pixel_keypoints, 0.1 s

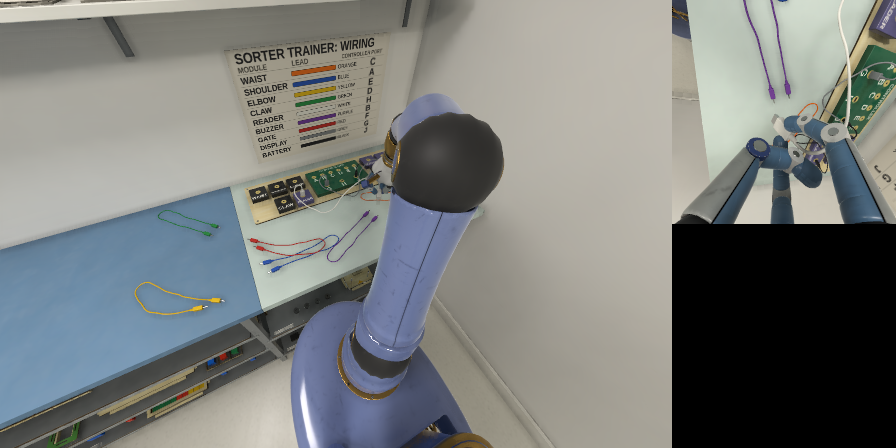R 141 -106 727, -6 41 91, -15 -90 40, 21, tips 0 27 100, 13 1 144, -15 3 146. Base. Camera 654, 0 -64 -77

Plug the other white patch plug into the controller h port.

R567411532554445541552434527i486499494m514497494
